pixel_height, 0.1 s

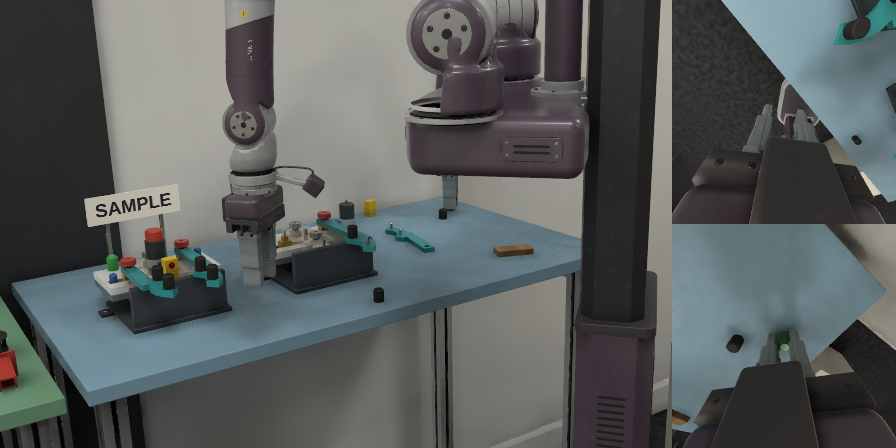R 239 507 1927, 0 100 1, 26 -1 97, 18. L -130 407 1194, -1 100 1, 35 0 94, 33. Base. Camera 527, -1 27 96, 100 5 0

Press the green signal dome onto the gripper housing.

R447195038500500500482 L259272120
